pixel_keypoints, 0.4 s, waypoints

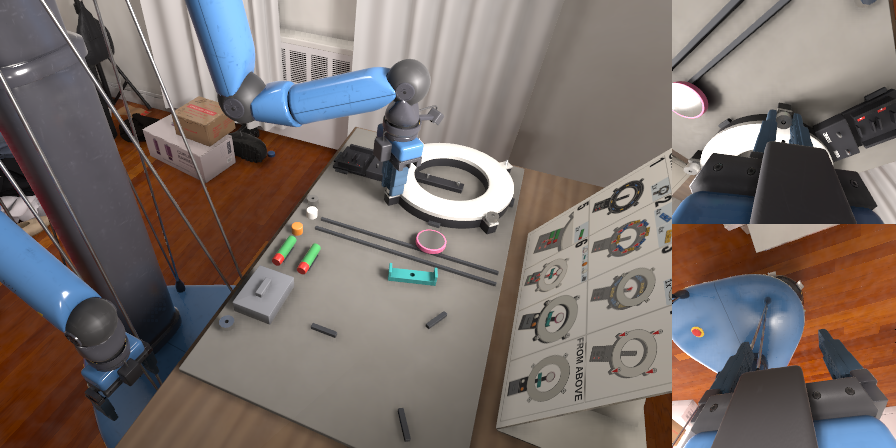R -392 317 872, -3 73 69, -47 60 -65, 94. L 116 -80 929, -3 72 69, -41 -64 65, 22. Base. Camera 1393, 3 -73 -69

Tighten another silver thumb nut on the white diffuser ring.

R277695500 L563365499550430504560452494 B500500500
